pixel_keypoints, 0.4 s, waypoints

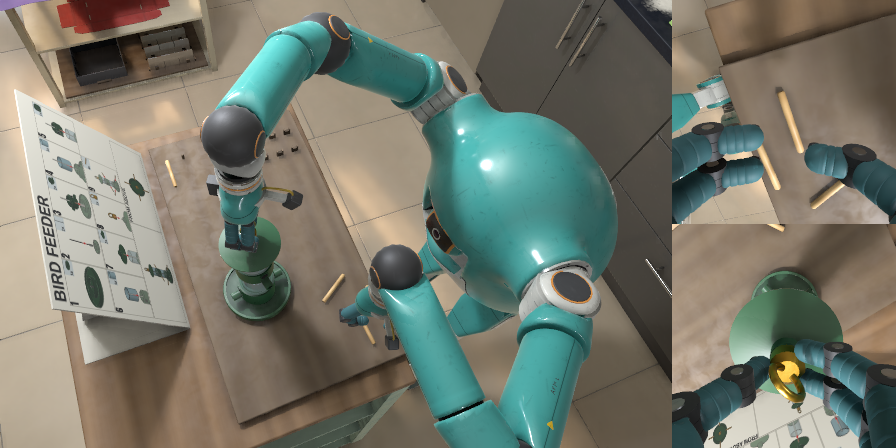R -135 9 843, -6 47 88, -14 87 -48, 15, tips 0 -17 145, 12 15 146, -12 16 147. L 70 174 974, -6 47 88, -100 4 -9, 24, tips 0 21 130, 12 -20 130, -12 -20 131. Base. Camera 1019, 7 -47 -88

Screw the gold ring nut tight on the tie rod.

R407448501419504495408514507t500517492i500487495m500486494 L547609500t500500500i500500500m500500500
